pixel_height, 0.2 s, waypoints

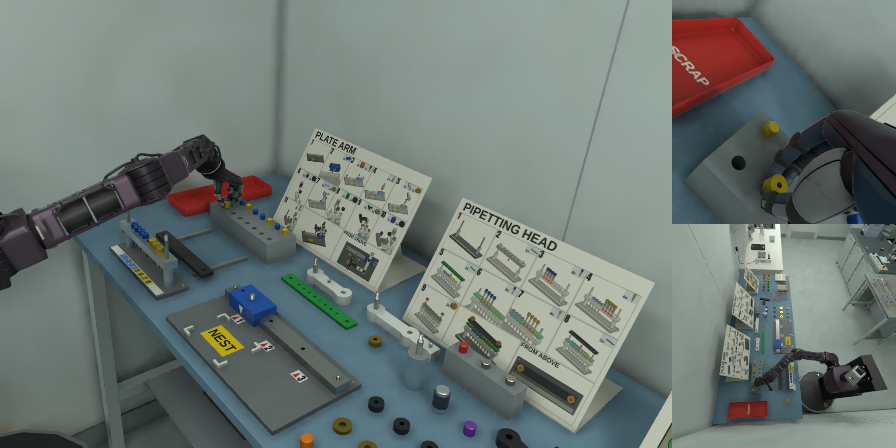R -247 720 1502, 0 100 0, 68 0 74, 11, tips 13 27 104, 20 50 106, 5 51 105, -8 34 53, -18 33 48. Base. Camera 800, 3 45 89, 100 -7 0

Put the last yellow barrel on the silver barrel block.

R226191110500500500489t501507498i499496499m500496499r500500498l500500499 B500500500
